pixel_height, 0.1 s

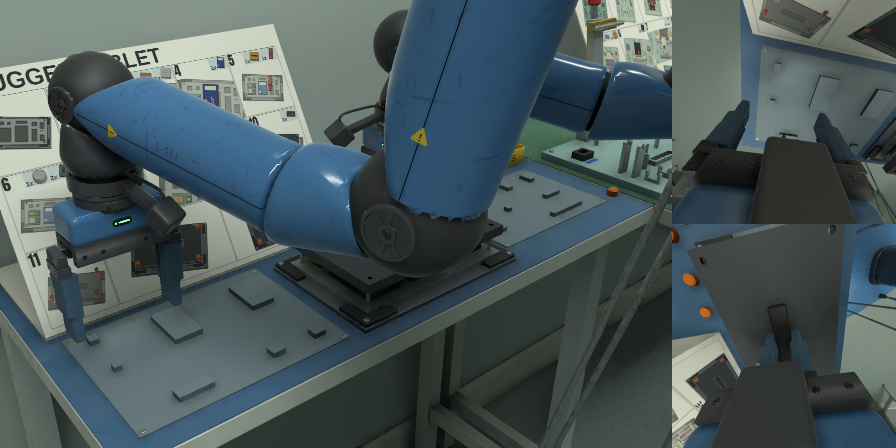R 80 423 841, 0 100 1, 63 1 -77, 21. L -214 420 640, 0 100 0, 78 0 63, 94. Base. Camera 487, 0 45 89, 100 0 0

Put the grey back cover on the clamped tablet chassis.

R397223062500500500479 L124306067 B500500500
